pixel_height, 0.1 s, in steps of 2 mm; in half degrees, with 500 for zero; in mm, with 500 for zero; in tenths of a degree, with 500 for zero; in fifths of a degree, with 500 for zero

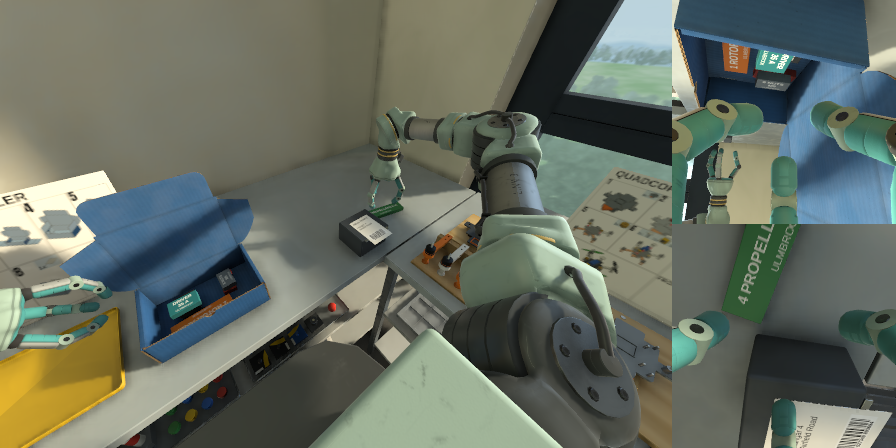R 151 451 627, 0 100 -1, 33 -1 -95, 75, tips 0 -45 147, 39 23 147, -39 23 147. L -449 401 208, 44 72 54, -90 38 22, 35, tips 0 27 146, 21 -12 146, -23 -13 146. Base. Head -38 42. Camera 1412, 0 67 74, 100 0 0

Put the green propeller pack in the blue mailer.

R385195468502488500501t500500500i499500500m501500500 L068288524509478458497t500498500i499500501m501501501 B500500500 E500500
